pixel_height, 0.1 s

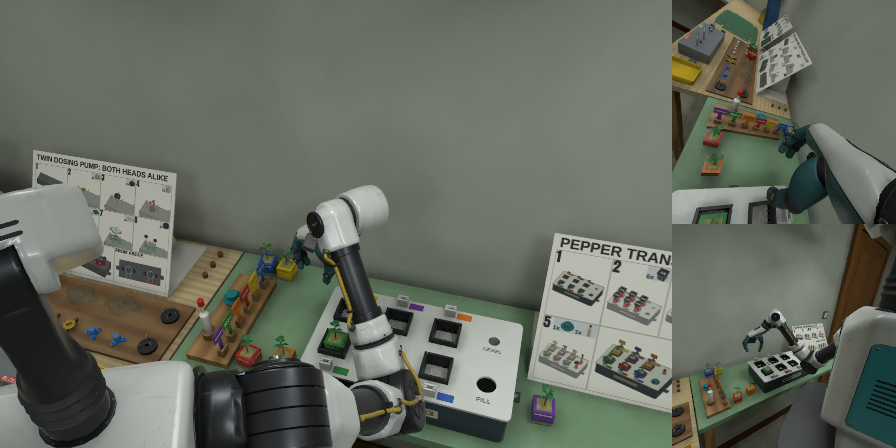R -85 781 833, -6 100 -1, -70 -3 71, 50, tips 15 14 124, 23 79 125, 6 79 125, -10 40 66, -22 39 60. Base. Camera 997, -3 63 78, 100 6 0

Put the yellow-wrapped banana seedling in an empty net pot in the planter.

R307254219499521501499t500500500i501501501m500500500r500499500l500499500 B500500500
